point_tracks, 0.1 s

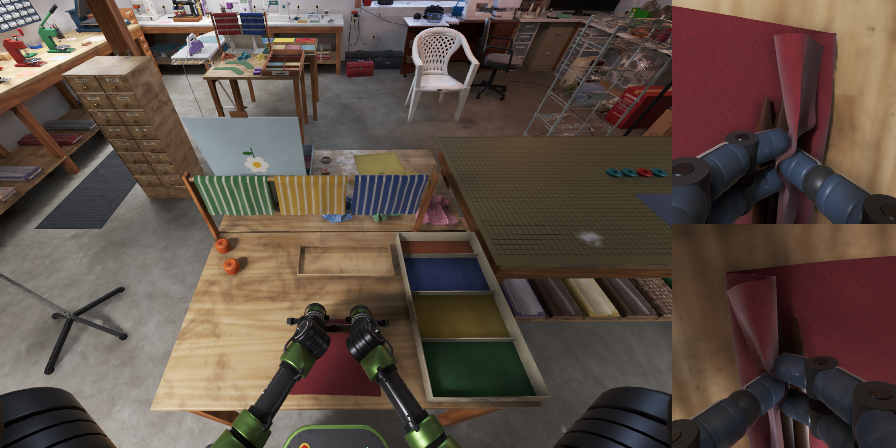R 74 348 896, 0 50 86, 0 86 -50, 0, tips 0 -8 146, 12 3 147, -12 4 147. L -62 344 900, 0 50 86, 0 -86 50, 0, tips 0 6 146, 12 -6 148, -12 -6 147. Base. Head 0 48. Camera 941, 0 -67 -74
0: (359.7, 319.3, 0.792)
1: (356.9, 322.9, 0.901)
2: (357.1, 329.2, 0.891)
3: (0.000, -0.008, 0.146)
4: (0.012, 0.003, 0.147)
5: (-0.012, 0.004, 0.147)
10: (314.2, 317.5, 0.796)
11: (316.7, 321.3, 0.905)
12: (316.5, 327.6, 0.894)
13: (0.000, 0.006, 0.146)
14: (0.012, -0.006, 0.148)
15: (-0.012, -0.006, 0.147)
base: (0.000, 0.000, 0.000)
head: (-0.001, 0.837)

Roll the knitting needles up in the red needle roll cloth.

0: (359.9, 321.3, 0.793)
1: (357.0, 324.7, 0.902)
2: (357.3, 330.9, 0.892)
3: (0.000, 0.001, 0.142)
4: (0.012, -0.005, 0.144)
5: (-0.012, -0.005, 0.144)
10: (314.1, 319.5, 0.796)
11: (316.6, 323.1, 0.905)
12: (316.3, 329.4, 0.895)
13: (0.000, -0.004, 0.141)
14: (0.012, 0.003, 0.144)
15: (-0.012, 0.001, 0.144)
head: (-0.004, 0.837)
